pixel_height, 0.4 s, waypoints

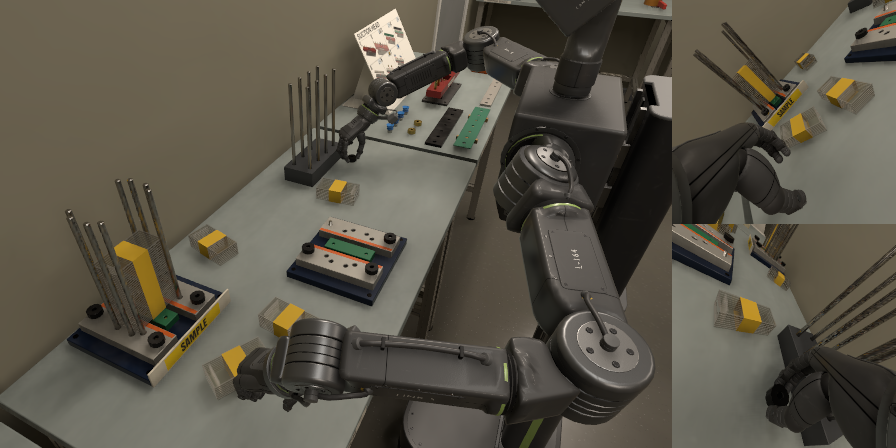R 50 650 1168, 0 100 0, -91 0 -41, 21, tips 13 21 104, 20 55 106, 6 54 105, -8 35 48, -18 34 43. L -88 589 367, 0 100 0, 81 0 -59, 43, tips 13 -11 104, 20 -67 105, 5 -67 105, -8 -34 55, -18 -32 50. Base. Camera 691, 0 61 79, 100 -1 0

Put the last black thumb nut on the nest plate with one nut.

R361148086500481500485t502518495i499489497m499492497r500501499l500500500 L271393101500500500499t500500500i500500500m500500500r500501499l500500500 B500500500
